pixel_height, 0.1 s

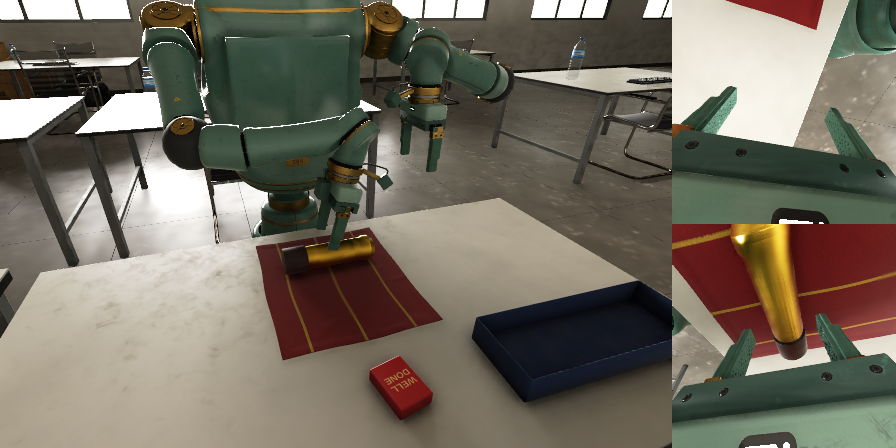R -18 384 653, -24 97 -8, 31 0 -95, 75. L 181 271 795, 0 100 0, -31 0 95, 108. Base. Camera 461, 0 48 87, 100 0 0

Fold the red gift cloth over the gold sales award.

R327229084500500499496 L409160182500500500486 B500500500
